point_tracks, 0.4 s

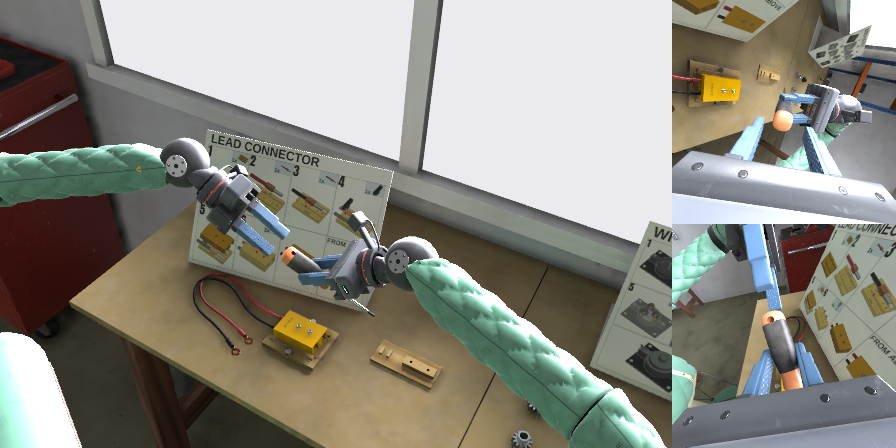R -44 85 1123, -79 10 60, 45 -58 68, 32. L -111 29 1116, 75 66 6, 48 -49 -73, 54. Base. Camera 1858, 1 -76 -65
0: (365.5, 266.6, 1.050)
1: (303.8, 279.8, 1.105)
2: (317.4, 261.6, 1.140)
10: (221.6, 195.0, 1.109)
11: (281.6, 229.3, 1.089)
12: (264.5, 248.8, 1.143)
base: (0.000, 0.000, 0.000)

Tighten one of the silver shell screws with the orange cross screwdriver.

0: (365.6, 266.6, 1.050)
1: (308.1, 274.1, 1.116)
2: (313.5, 266.9, 1.130)
10: (221.8, 205.3, 1.097)
11: (285.8, 236.1, 1.087)
12: (268.2, 254.9, 1.141)
